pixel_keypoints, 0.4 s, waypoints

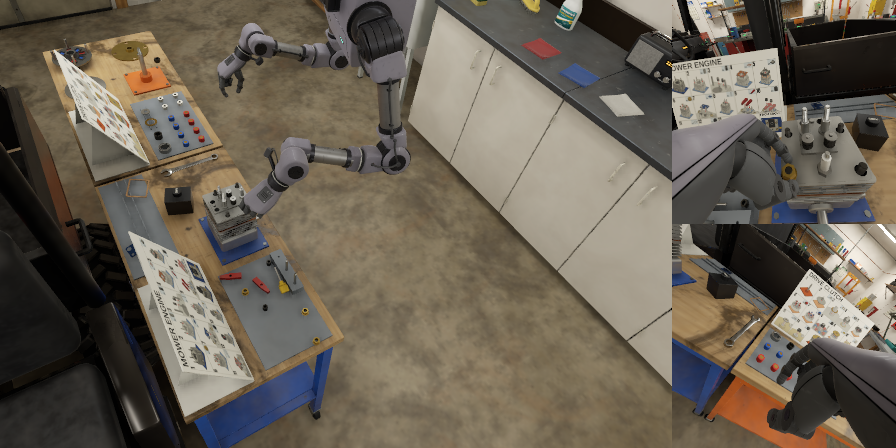R -394 -501 1749, -8 61 78, -89 31 -34, 19, tips 15 22 124, 23 71 125, 5 43 74, -11 40 66, -27 37 60. L -259 -57 1405, -33 27 90, 66 -61 43, 11, tips 15 -28 125, 22 -65 126, 5 -43 74, -11 -40 66, -27 -38 59. Base. Camera 1256, 9 -61 -78

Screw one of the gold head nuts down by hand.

R392259500403300501390303499t500500499i499500500m500500499r500500499l500500500 L428443511417462504413477498t500500500i500500500m500500499r500500500l500500500 B500500500
